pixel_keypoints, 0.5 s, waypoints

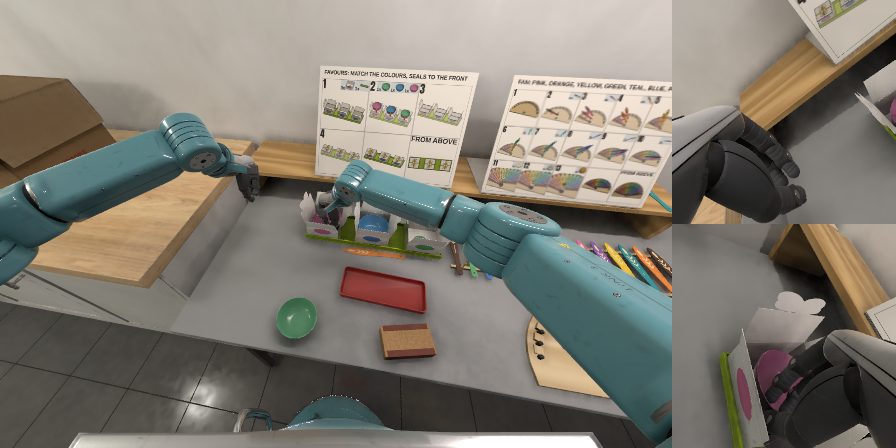R -15 -3 671, 4 73 68, -48 -58 65, 5, tips 17 34 123, 24 55 125, 4 53 125. L -213 -76 570, 0 67 75, 0 75 -67, 8, tips 15 -35 124, 21 -59 125, 4 -59 125. Base. Head 0 48. Camera 1358, 0 -66 -75

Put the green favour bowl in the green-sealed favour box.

R491417413497481419491470430t500500500i499503500m500505500 L400391501415459505417451496t500500500i500500500m500500500 B500500500 E500500
